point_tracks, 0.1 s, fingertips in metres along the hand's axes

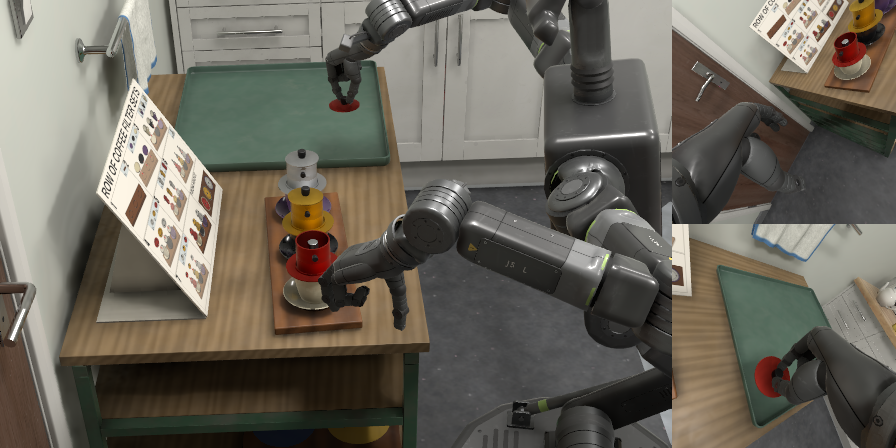R 17 -265 2065, 2 83 56, -74 -36 57, 4, tips 15 33 124, 16 57 126, 6 45 63, -10 43 56, -22 42 51. L 44 117 1368, 2 83 56, 87 26 -43, 80, tips 15 1 125, 24 -95 126, 6 -94 125, -10 -40 66, -21 -39 60. Base. Camera 1099, -2 -83 -56
0: (342.2, 40.2, 1.998)
1: (347.5, 96.1, 2.058)
2: (338.9, 92.8, 2.072)
3 thumb: (0.015, 0.033, 0.124)
4 index: (0.016, 0.057, 0.126)
5 middle: (0.006, 0.045, 0.063)
6 ring: (-0.010, 0.043, 0.056)
7 little: (-0.022, 0.042, 0.051)
10: (366.5, 236.6, 1.301)
11: (399.8, 320.0, 1.347)
12: (335.2, 298.0, 1.390)
13 thumb: (0.015, 0.001, 0.125)
14 index: (0.024, -0.095, 0.126)
15 middle: (0.006, -0.094, 0.125)
16 ring: (-0.010, -0.040, 0.066)
17 little: (-0.021, -0.039, 0.060)
base: (0.000, 0.000, 0.000)

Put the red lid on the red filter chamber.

0: (338.5, 47.4, 1.938)
1: (343.4, 104.5, 1.999)
2: (335.6, 101.7, 2.010)
3 thumb: (0.017, 0.044, 0.120)
4 index: (0.018, 0.046, 0.122)
7 little: (-0.022, 0.042, 0.052)
10: (366.1, 237.0, 1.301)
11: (399.7, 320.3, 1.347)
12: (334.8, 298.2, 1.390)
13 thumb: (0.015, 0.002, 0.124)
14 index: (0.024, -0.094, 0.126)
15 middle: (0.006, -0.095, 0.125)
